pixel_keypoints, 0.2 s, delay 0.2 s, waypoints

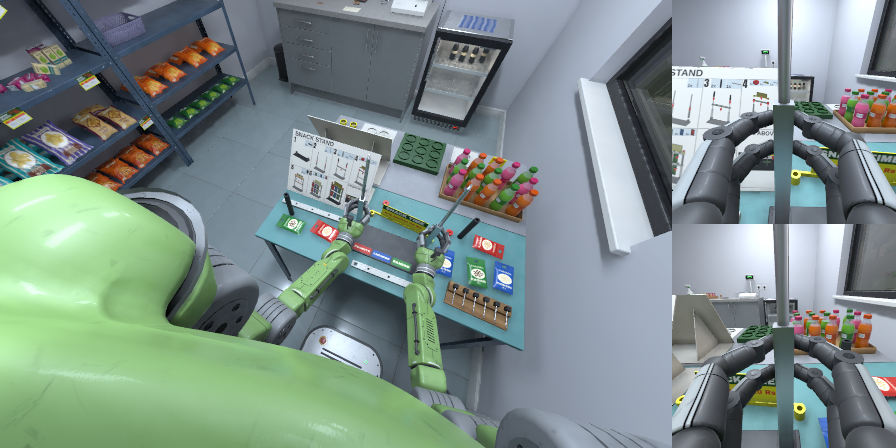R 362 29 815, 41 -78 47, 91 35 -21, 13, tips 18 -14 145, 18 15 146, -18 14 146, -18 -14 146. L 98 -73 875, 40 -79 47, 91 35 -20, 13, tips 18 14 146, 18 -15 146, -18 -15 145, -18 14 145. Base. Camera 915, 0 -51 -86

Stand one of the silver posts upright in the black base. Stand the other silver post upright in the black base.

R591553502595509501600512504t500532480i500454466m500455467r500545466 L512507502526472504521470501t500468481i500547465m500545468r500457470 B500500500
